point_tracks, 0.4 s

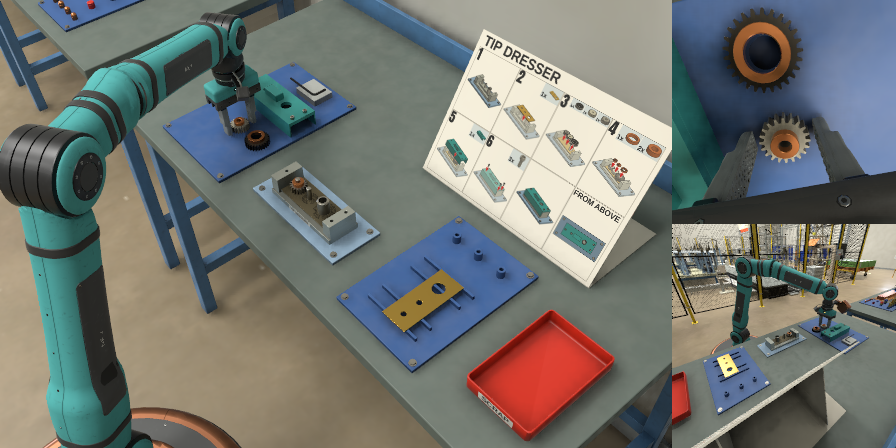R -215 -225 1614, 7 69 72, -78 48 -39, 53. Camera 1018, -7 -69 -72
0: (229.5, 77.2, 1.527)
1: (252.5, 115.2, 1.628)
2: (225.2, 129.2, 1.599)

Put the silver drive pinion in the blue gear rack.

0: (227.0, 65.2, 1.504)
1: (250.5, 104.4, 1.605)
2: (222.7, 118.5, 1.577)
